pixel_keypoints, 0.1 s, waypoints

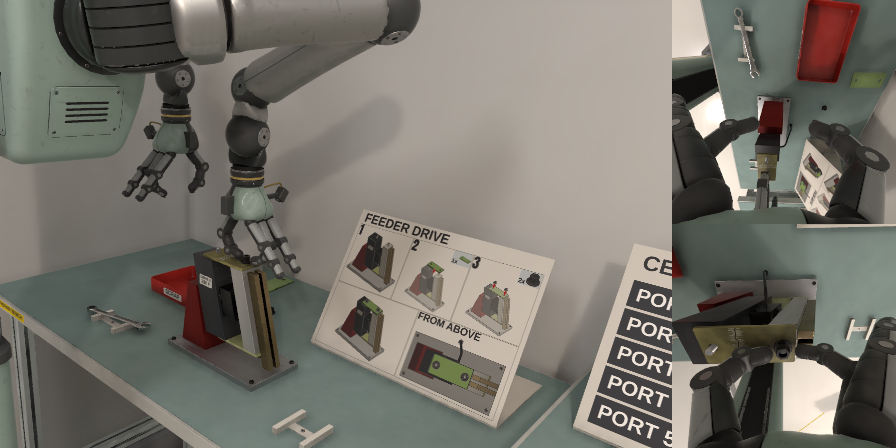R -164 70 1123, -5 96 28, 80 20 -57, 22, tips 0 -21 129, 23 99 132, 0 19 131, -23 102 130. L -329 -65 1273, -5 96 28, 65 -18 74, 53, tips 0 36 133, 23 -103 129, 0 -35 135, -23 -103 129. Base. Camera 598, 6 -96 -28

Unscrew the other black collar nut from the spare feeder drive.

R411460500408550505412560496t500500500i500503497m500499500r500500500 L341366501358447502326456499t500500499i500500500m500499500r500501500 B500500500
